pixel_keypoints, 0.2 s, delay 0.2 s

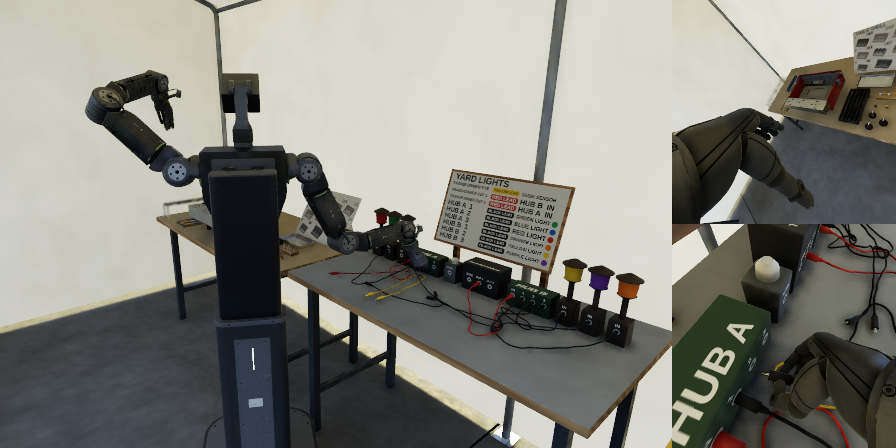R 356 186 1900, 9 63 77, 53 62 -58, 3, tips 15 25 91, 15 46 93, 6 37 56, -8 35 49, -18 34 45. L -674 -391 1819, 0 96 28, 17 28 -95, 81, tips 13 10 103, 18 -89 104, 3 -90 105, -11 -90 102, -24 -88 86. Base. Camera 1570, 0 -96 -28

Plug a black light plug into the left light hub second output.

R584539500582563498583565502t500503499i501494497m500500500r500500500l500500500 L330309500331356500336353500 B500500500
